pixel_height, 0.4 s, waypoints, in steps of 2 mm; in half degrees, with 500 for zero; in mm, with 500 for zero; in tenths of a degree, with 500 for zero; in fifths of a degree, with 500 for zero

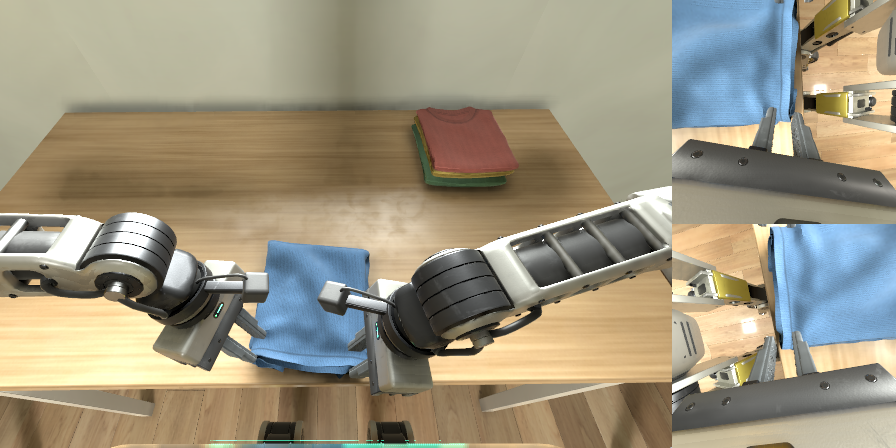R 30 439 94, -34 94 -4, -3 4 100, 22. L -116 439 113, 32 94 -12, -27 -3 -96, 22. Base. Head 0 54. Camera 1298, 0 81 58, 100 0 0

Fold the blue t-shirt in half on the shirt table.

R358354439 L247339438 B500500500 E500500
